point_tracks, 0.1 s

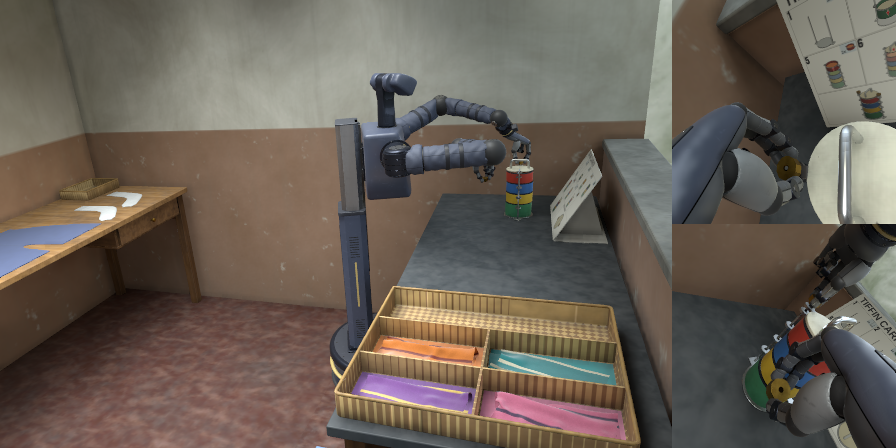R 645 -200 2324, 30 85 43, 85 -44 28, 16, tips 15 31 124, 24 62 125, 6 62 125, -10 43 56, -22 42 51. L 816 -280 2369, 8 93 35, -97 15 -18, 17, tips 16 -28 124, 24 -60 125, 6 -61 125, -10 -41 59, -21 -40 53. Base. Camera 1630, -8 -94 -34
0: (478.8, 151.8, 2.272)
1: (480.7, 178.7, 2.319)
2: (487.1, 175.2, 2.329)
3: (0.015, 0.031, 0.124)
4: (0.024, 0.062, 0.125)
5: (0.006, 0.062, 0.125)
6: (-0.010, 0.043, 0.056)
7: (-0.022, 0.042, 0.051)
10: (521.1, 132.6, 2.327)
11: (515.9, 160.1, 2.366)
12: (523.7, 159.0, 2.373)
13: (0.016, -0.028, 0.124)
14: (0.024, -0.060, 0.125)
15: (0.006, -0.061, 0.125)
16: (-0.010, -0.041, 0.059)
17: (-0.021, -0.040, 0.053)
base: (0.000, 0.000, 0.000)

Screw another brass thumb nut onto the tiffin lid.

0: (478.8, 151.8, 2.272)
1: (482.0, 178.0, 2.321)
2: (485.8, 176.0, 2.327)
3: (0.018, 0.051, 0.117)
4: (0.021, 0.049, 0.120)
5: (0.006, 0.054, 0.121)
6: (-0.010, 0.044, 0.055)
7: (-0.021, 0.041, 0.051)
10: (520.9, 132.5, 2.329)
11: (517.0, 159.7, 2.371)
12: (522.3, 159.4, 2.369)
13: (0.016, -0.042, 0.120)
14: (0.022, -0.053, 0.123)
15: (0.006, -0.054, 0.122)
16: (-0.010, -0.041, 0.057)
17: (-0.021, -0.041, 0.052)
